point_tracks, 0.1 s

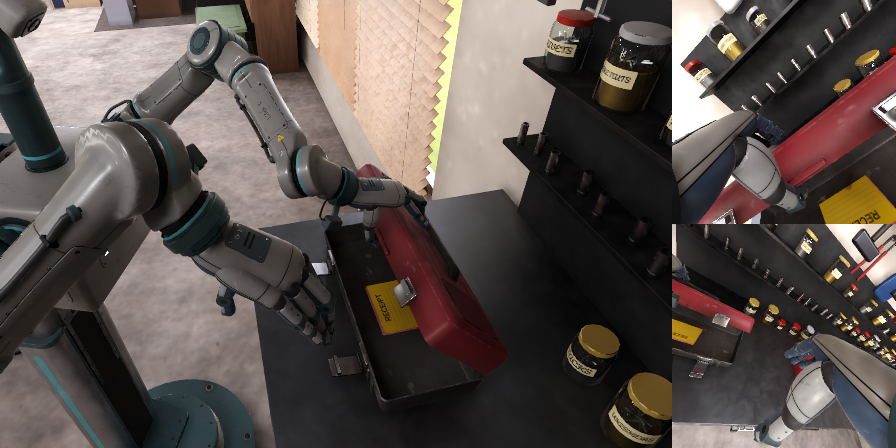R -64 97 531, 1 76 65, 99 9 -11, 93, tips 15 -10 122, 21 103 119, 4 105 123, -13 105 119, -28 101 98. L 113 13 863, 33 66 67, -91 40 5, 74, tips 15 -6 122, 21 -95 122, 4 -94 123, -13 -98 120, -28 -92 103. Camera 777, -1 -76 -65
0: (266.3, 230.0, 0.453)
1: (228.0, 305.1, 0.538)
2: (327.3, 316.3, 0.525)
3: (0.015, -0.010, 0.122)
4: (0.021, 0.103, 0.119)
5: (0.004, 0.105, 0.123)
6: (-0.013, 0.105, 0.119)
7: (-0.028, 0.101, 0.098)
10: (380.2, 182.6, 0.782)
11: (373.8, 240.8, 0.865)
12: (421.6, 220.0, 0.861)
13: (0.015, -0.006, 0.122)
14: (0.021, -0.095, 0.122)
15: (0.004, -0.094, 0.123)
16: (-0.013, -0.098, 0.120)
17: (-0.028, -0.092, 0.103)

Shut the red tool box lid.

0: (266.4, 230.1, 0.453)
1: (228.1, 305.3, 0.538)
2: (327.5, 316.4, 0.525)
10: (360.4, 202.7, 0.795)
11: (357.3, 258.7, 0.880)
12: (409.3, 233.4, 0.870)
13: (0.015, 0.003, 0.121)
14: (0.021, -0.098, 0.121)
15: (0.004, -0.099, 0.123)
16: (-0.013, -0.099, 0.120)
17: (-0.028, -0.097, 0.101)
